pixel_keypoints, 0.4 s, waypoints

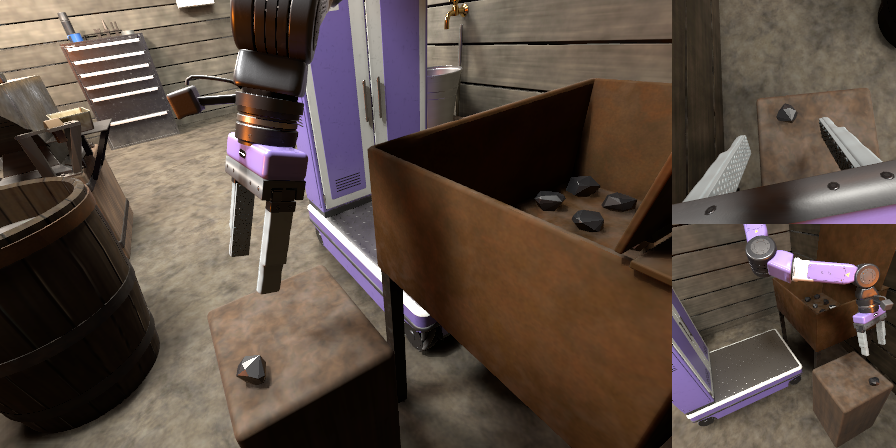R -99 46 407, -17 93 32, -56 -36 75, 82. Camera 406, -13 -85 -51

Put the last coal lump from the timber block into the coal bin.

R419431501423610498395544509
